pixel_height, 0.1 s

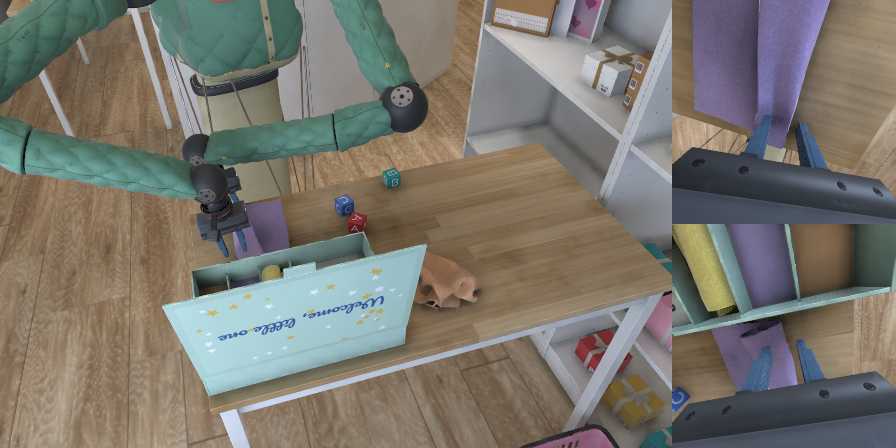R -285 905 888, 10 99 3, -96 11 -27, 34. L -328 944 1070, 17 98 5, -95 18 -26, 34. Base. Camera 962, -3 68 73, 100 4 0

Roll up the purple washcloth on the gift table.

R231248057501500497500 L230210017500500501499 B500500500
